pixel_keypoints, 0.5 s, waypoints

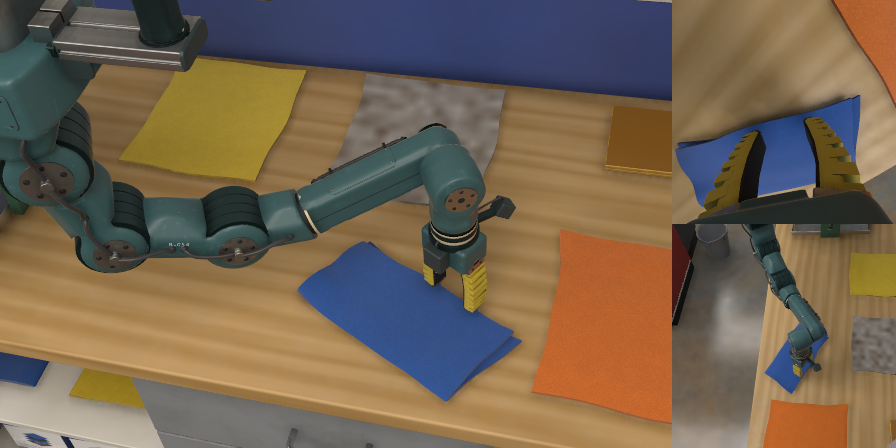R 174 97 1424, 10 65 75, 70 49 -52, 53. Camera 1175, -10 -67 -74

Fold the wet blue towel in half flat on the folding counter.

R678579468656628471684652485
